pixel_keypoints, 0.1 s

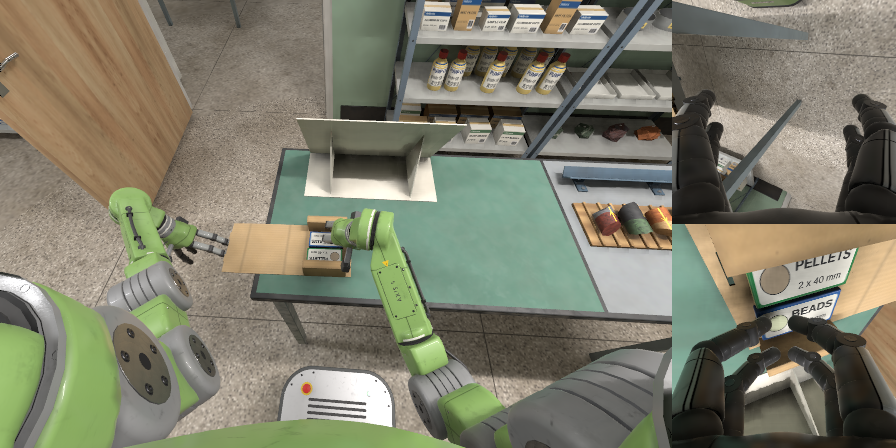R 4 32 795, -29 8 95, -94 -23 -27, 15, tips 18 -19 146, 18 12 147, -18 11 147, -18 -12 147. L -382 88 872, 40 50 77, -91 17 37, 126, tips 18 74 146, 18 -74 147, -18 -74 147, -18 74 147. Base. Head 4 58. Camera 1598, 0 -53 -85

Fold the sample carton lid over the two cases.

R515513502505518501497515503t500503501i500495500m500495500r500505500 L343514501358546501394537501t500500500i500500500m500500500r500500500 B500500500
